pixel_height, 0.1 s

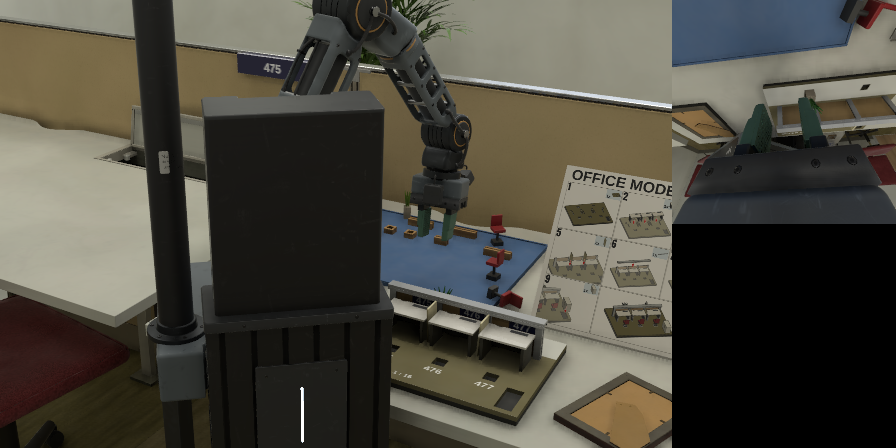R 188 666 1545, -8 98 -19, 90 -1 -43, 36. Base. Camera 812, 0 39 92, 100 0 0

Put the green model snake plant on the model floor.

R430216147508492497500 B500500500
